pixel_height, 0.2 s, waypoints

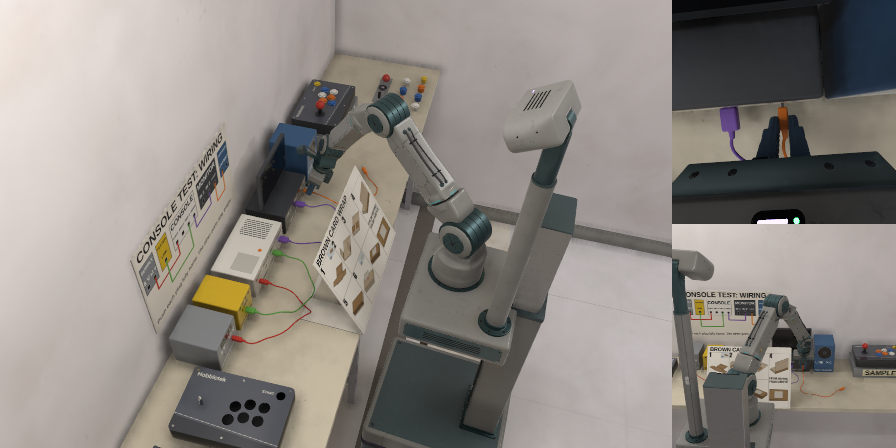R -70 1449 1554, -34 94 9, 28 0 96, 11. Base. Camera 1505, 1 72 69, 100 -1 0

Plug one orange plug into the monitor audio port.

R307188056501500501494 B500500500
